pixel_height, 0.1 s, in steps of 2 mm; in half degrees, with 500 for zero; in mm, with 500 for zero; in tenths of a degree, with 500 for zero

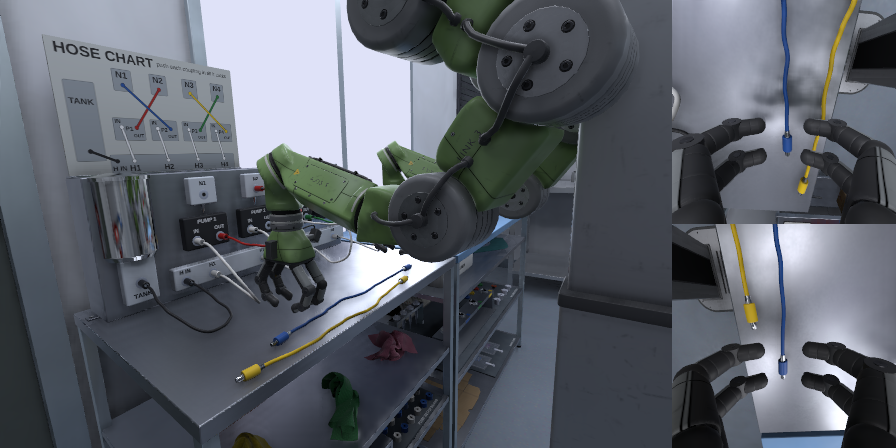R 153 252 890, 1 100 1, -75 0 67, 36, tips 19 -26 130, 18 26 131, -18 26 131, -18 -26 131. L -96 262 593, -1 100 -2, 80 0 -59, 37, tips 19 26 130, 18 -26 131, -18 -26 131, -18 26 130. Base. Camera 1163, -1 18 98, 100 5 0

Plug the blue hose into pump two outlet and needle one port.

R398259446501506499500t500501501i500499500m500499500r500500500 L293313444499496501500t500500500i500500500m500500500r500500500 B500500500
